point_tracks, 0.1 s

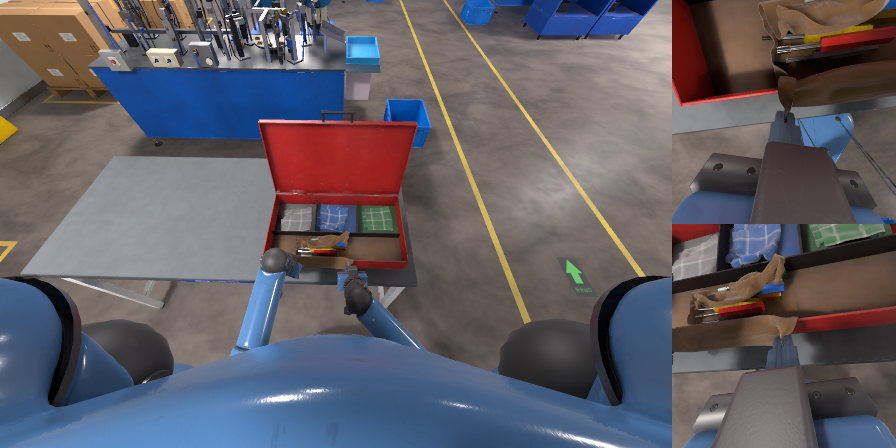R 46 171 834, -8 -17 98, 100 -1 8, 2. L -161 173 835, 3 31 95, 94 31 -14, 2. Base. Head 0 58. Camera 1671, 0 -53 -85
0: (352.3, 282.9, 0.716)
1: (344.3, 269.0, 0.833)
2: (350.3, 268.8, 0.835)
10: (283.8, 265.2, 0.721)
11: (294.6, 270.5, 0.833)
12: (289.2, 268.4, 0.836)
base: (0.000, 0.000, 0.000)
head: (-0.001, 1.013)

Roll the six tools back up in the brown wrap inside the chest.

0: (352.4, 282.9, 0.716)
1: (341.8, 269.0, 0.832)
2: (353.1, 268.7, 0.835)
10: (283.8, 265.2, 0.721)
11: (296.9, 271.3, 0.832)
12: (286.8, 267.6, 0.838)
